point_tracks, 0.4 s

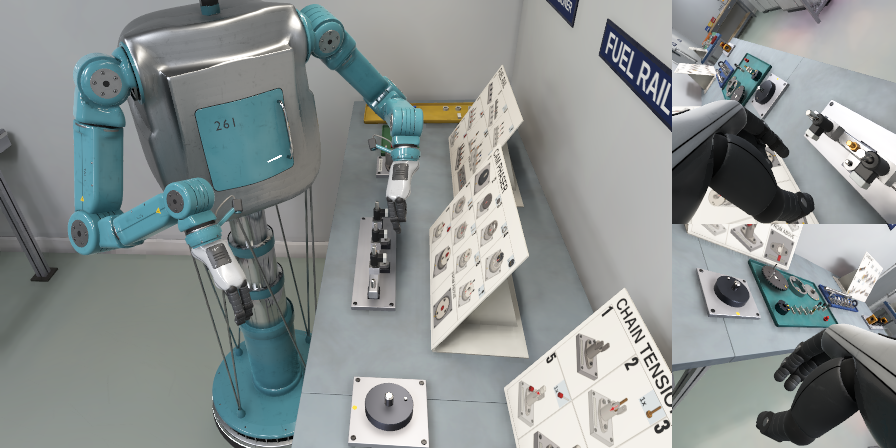R -184 156 967, 6 81 59, 51 48 -71, 37, tips 15 21 124, 21 73 125, 4 73 125. L 148 -8 1188, 16 82 55, 25 -57 78, 29, tips 15 -16 124, 15 -77 125, 6 -43 74. Base. Camera 1704, -6 -81 -58
0: (225.0, 256.8, 0.896)
1: (231.4, 297.2, 0.987)
2: (242.8, 315.1, 0.946)
3: (0.015, 0.021, 0.124)
4: (0.021, 0.073, 0.125)
5: (0.004, 0.073, 0.125)
10: (394.4, 174.2, 1.122)
11: (400.8, 213.6, 1.207)
12: (397.6, 225.7, 1.169)
13: (0.015, -0.016, 0.124)
14: (0.015, -0.077, 0.125)
15: (0.006, -0.043, 0.074)
base: (0.000, 0.000, 0.000)

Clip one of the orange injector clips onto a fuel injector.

0: (225.4, 256.3, 0.897)
1: (231.6, 296.8, 0.987)
2: (243.1, 314.7, 0.947)
3: (0.016, 0.021, 0.124)
10: (394.5, 174.0, 1.123)
11: (400.9, 213.4, 1.208)
12: (397.7, 225.5, 1.169)
14: (0.015, -0.077, 0.126)
15: (0.006, -0.043, 0.075)
base: (-0.057, 0.089, 0.190)
